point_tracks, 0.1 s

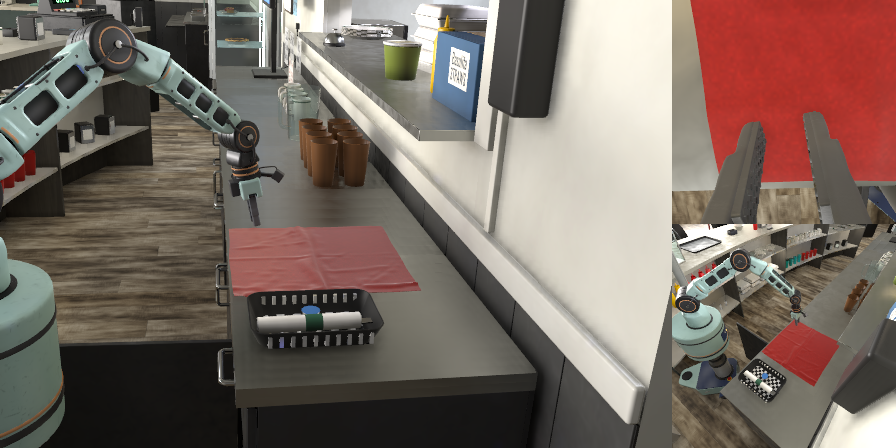R -196 2 1753, 14 91 39, 30 34 -89, 24. Camera 642, 4 -94 -34
0: (246.3, 178.3, 1.707)
1: (253.6, 221.0, 1.773)
2: (257.0, 227.1, 1.734)

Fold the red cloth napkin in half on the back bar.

0: (270.8, 173.3, 1.744)
1: (281.9, 213.9, 1.814)
2: (285.3, 220.8, 1.766)
